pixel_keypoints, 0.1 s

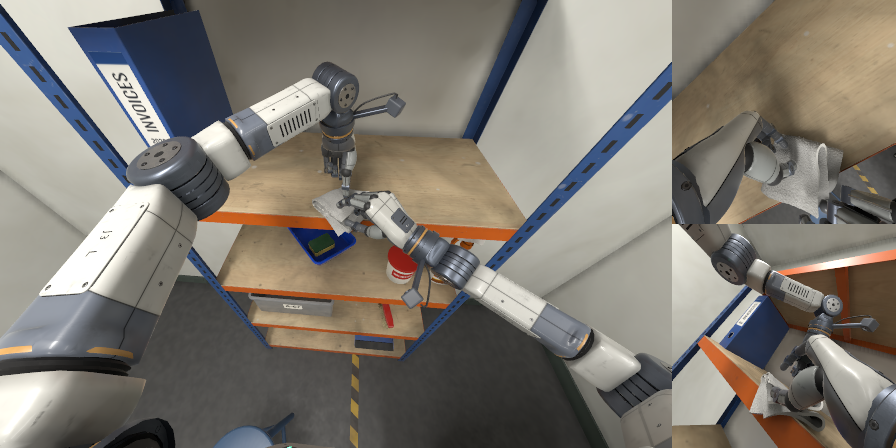R 21 -20 469, -69 -9 71, -37 -81 -46, 16, tips 15 25 125, 16 69 126, 6 43 75, -10 40 67, -21 39 60. L 24 -82 532, 1 91 41, -8 41 -91, 11, tips 15 -29 125, 15 -66 126, 6 -43 74, -10 -40 67, -21 -39 60. Camera 1667, 0 -67 -74

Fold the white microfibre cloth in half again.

R561495487513501492506475486t500500500i500500500m500500500r500500500l500500500 L510370491509455485509449497t500500500i499499500m500500500r500500500l500500499
